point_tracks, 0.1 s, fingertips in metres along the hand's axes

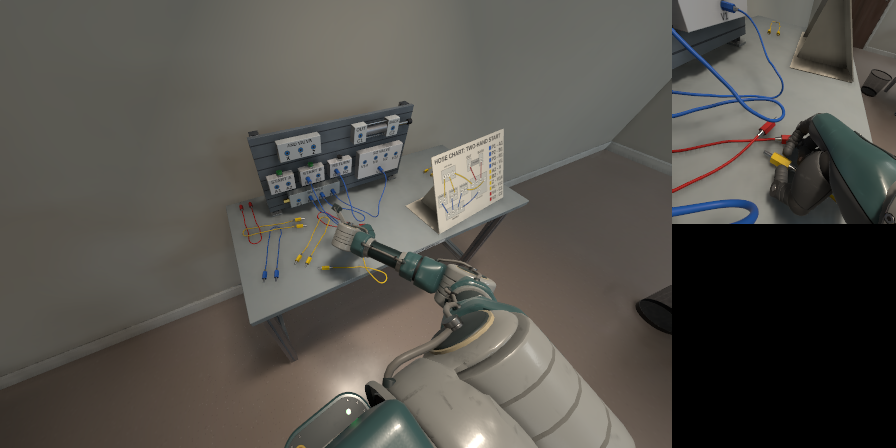R 81 51 873, -19 30 94, 91 -31 28, 6, tips 18 32 107, 18 61 108, 6 45 62, -10 43 56, -22 42 50. Base. Head -33 48. Camera 1450, 0 -67 -74
0: (365.5, 227.3, 0.761)
1: (352.9, 237.2, 0.869)
2: (358.9, 234.9, 0.877)
3 thumb: (0.018, 0.032, 0.107)
4 index: (0.018, 0.061, 0.108)
5 middle: (0.006, 0.045, 0.062)
6 ring: (-0.010, 0.043, 0.056)
7 little: (-0.022, 0.042, 0.050)
base: (0.000, 0.000, 0.000)
head: (-0.577, 0.836)

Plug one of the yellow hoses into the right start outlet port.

0: (367.1, 225.3, 0.744)
1: (353.3, 235.9, 0.852)
2: (360.9, 233.0, 0.861)
3 thumb: (0.017, 0.027, 0.107)
4 index: (0.017, 0.067, 0.108)
5 middle: (0.006, 0.044, 0.067)
6 ring: (-0.010, 0.042, 0.058)
7 little: (-0.022, 0.041, 0.051)
